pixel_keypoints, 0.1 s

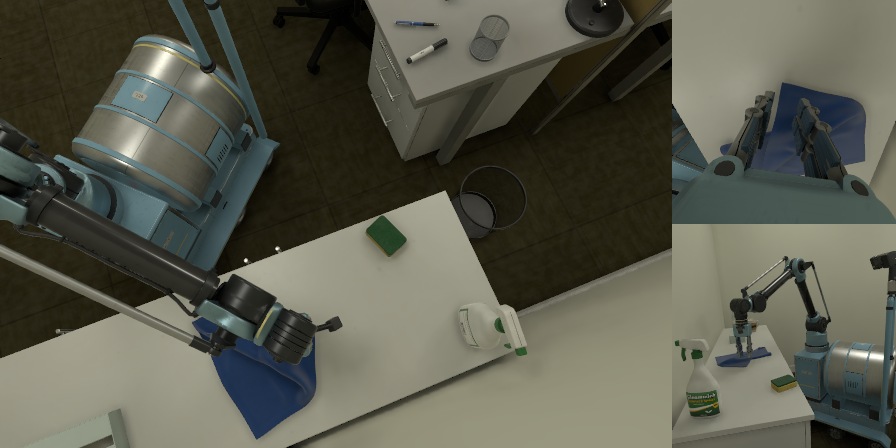R -82 261 993, 0 24 97, 4 97 -24, 36. Camera 1099, 0 -24 -97

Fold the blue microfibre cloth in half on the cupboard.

R461664509465645508466681508
